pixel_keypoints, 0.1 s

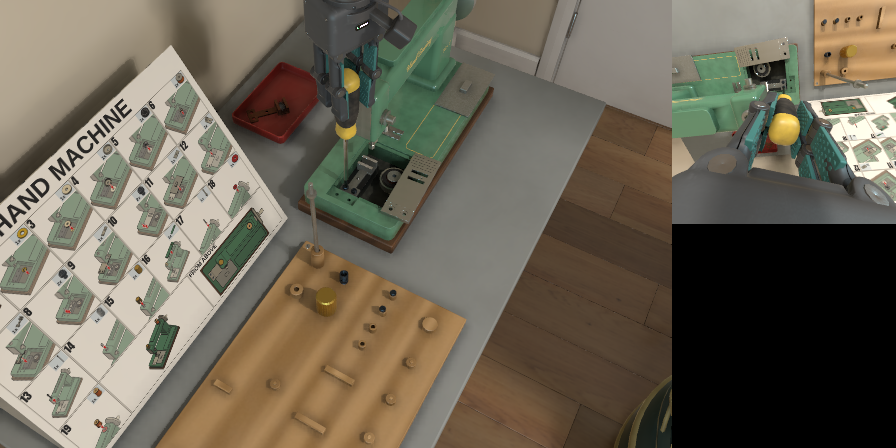R 12 -163 856, 1 58 81, -80 49 -34, 27. Base. Camera 840, -1 -57 -82

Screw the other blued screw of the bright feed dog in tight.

R510183502516299496502309508 B500500500
